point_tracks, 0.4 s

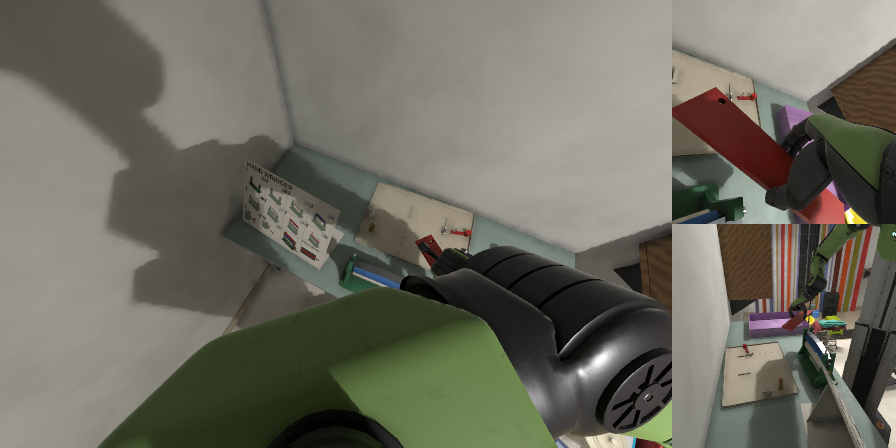R 342 161 668, 3 59 80, 90 -36 23, 52, tips 17 15 125, 24 82 125, 6 82 125, -10 44 56. Base. Camera 906, 0 -44 -90
0: (467.6, 258.2, 0.572)
1: (440.1, 282.1, 0.660)
2: (459.0, 272.1, 0.676)
3: (0.017, 0.015, 0.125)
4: (0.024, 0.082, 0.125)
5: (0.006, 0.082, 0.125)
6: (-0.010, 0.044, 0.056)
base: (0.000, 0.000, 0.000)

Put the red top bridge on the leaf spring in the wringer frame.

0: (467.4, 258.2, 0.571)
1: (441.9, 281.0, 0.661)
2: (456.9, 273.0, 0.674)
3: (0.018, 0.052, 0.114)
4: (0.023, 0.061, 0.121)
5: (0.005, 0.063, 0.120)
base: (-0.071, -0.008, 0.225)
